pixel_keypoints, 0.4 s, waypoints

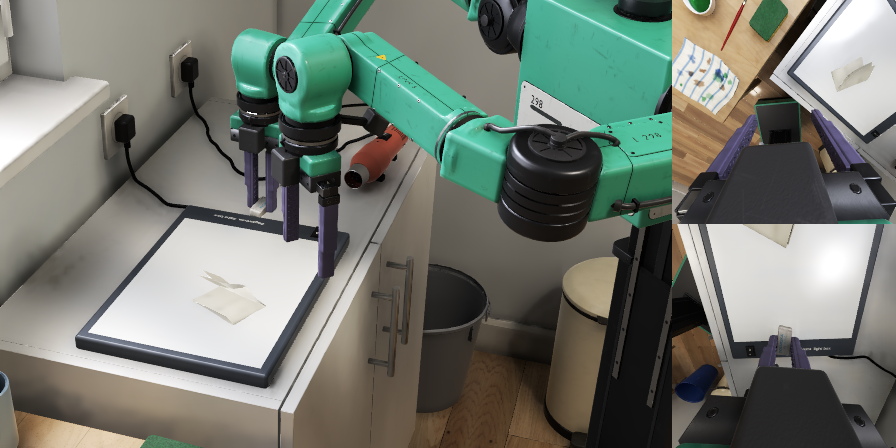R -109 -34 1657, -3 86 50, -91 -23 34, 19. L -33 29 1328, -3 87 50, -48 -45 76, 80. Camera 896, 3 -86 -50

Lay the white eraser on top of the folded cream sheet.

R414383461426495467403495458 L473400500453506500491565500
